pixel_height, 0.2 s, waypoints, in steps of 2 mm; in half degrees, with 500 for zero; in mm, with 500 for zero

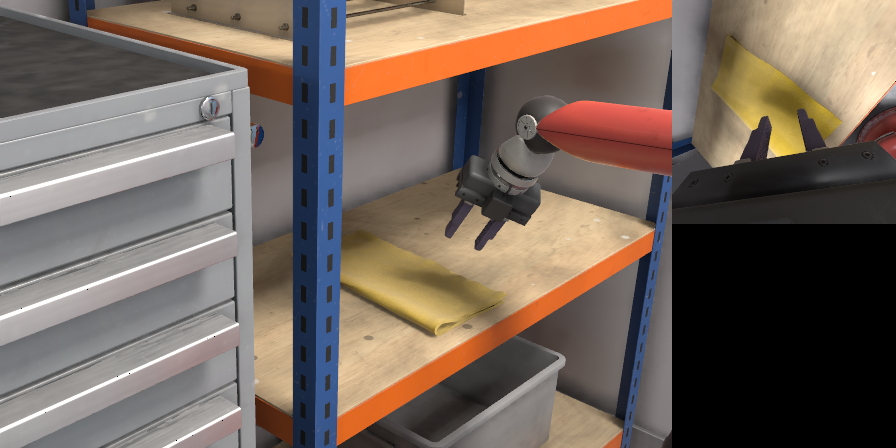R 202 550 1292, -36 86 35, 92 39 -2, 38. Camera 1173, 1 38 92, 100 -2 0

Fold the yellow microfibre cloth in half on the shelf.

R478238312503501497533
